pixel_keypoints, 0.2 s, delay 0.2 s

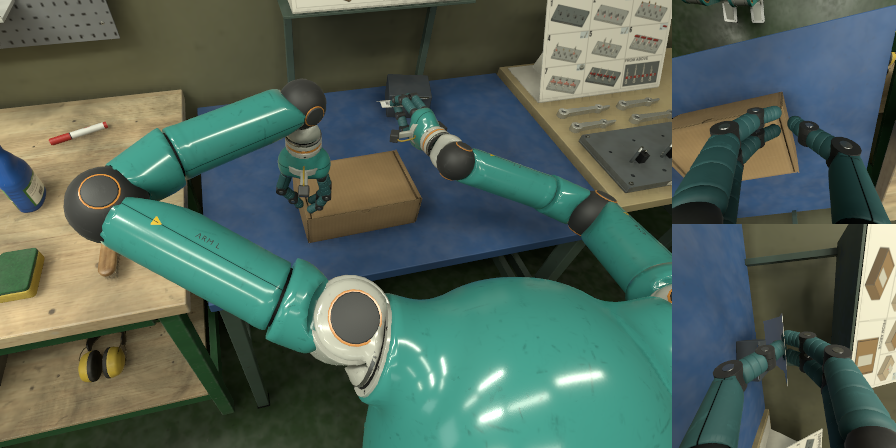R 144 -270 969, -37 -64 67, 0 -72 -69, 0, tips 0 -6 144, 12 6 146, -12 6 145. L -59 -43 821, -4 58 81, -100 -3 -2, 6, tips 0 12 145, 12 -11 147, -12 -11 147. Base. Camera 1608, 3 -63 -78

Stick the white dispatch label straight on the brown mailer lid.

R578383413545358428544345429t500523486i500481490m500484491 L467401500460466500477466500t500500500i500500499m500500499 B500500500
